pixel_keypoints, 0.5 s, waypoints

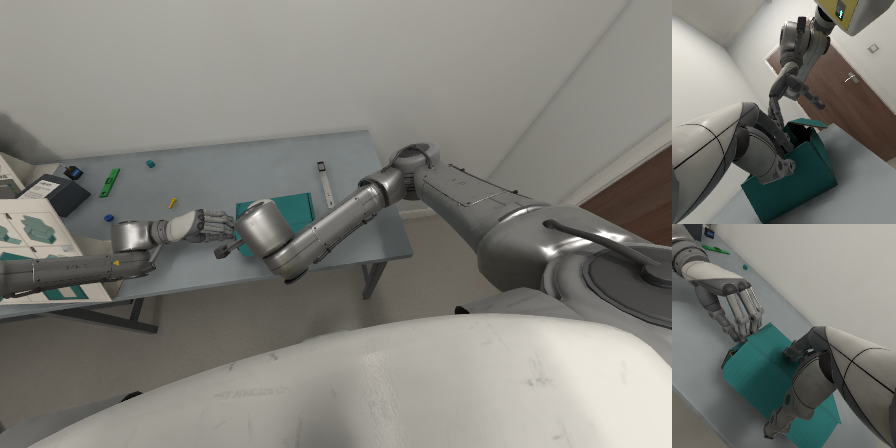R -184 23 610, -3 49 87, -37 -81 44, 101, tips 9 -9 133, 25 108 136, 7 109 136, -11 112 132. L -303 28 654, 73 19 66, -64 53 56, 12, tips 16 -37 134, 25 -65 136, 6 -65 136, -11 -66 131. Base. Head -13 58. Camera 648, 0 -53 -85

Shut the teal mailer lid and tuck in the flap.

R415432429433507436427453443t500505501i500504499m499500499r500497500 L347503509394517504396512515t500500500i500501500m500515493 B500500500
